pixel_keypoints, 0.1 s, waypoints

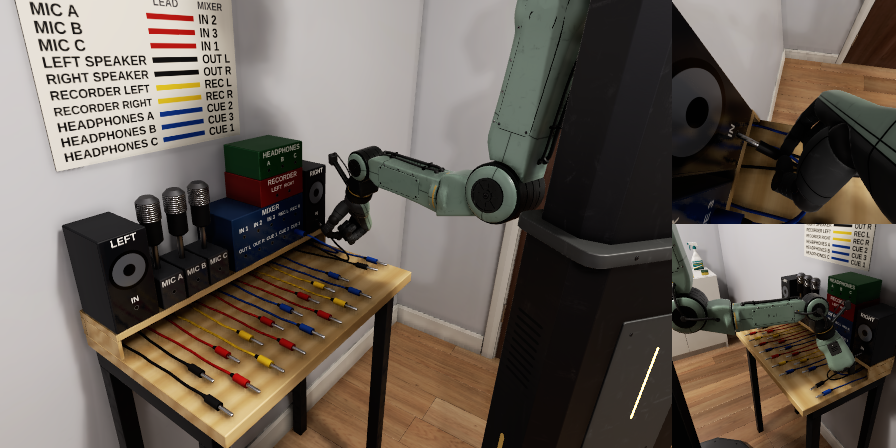R -18 39 1144, -65 70 28, 58 22 79, 0, tips 22 46 129, 25 65 131, 8 54 75, -14 52 68. Base. Camera 539, 2 -92 -39

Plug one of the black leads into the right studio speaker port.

R521472502489519501494521501t501506497i501496498m500500500r500500500 B501500500
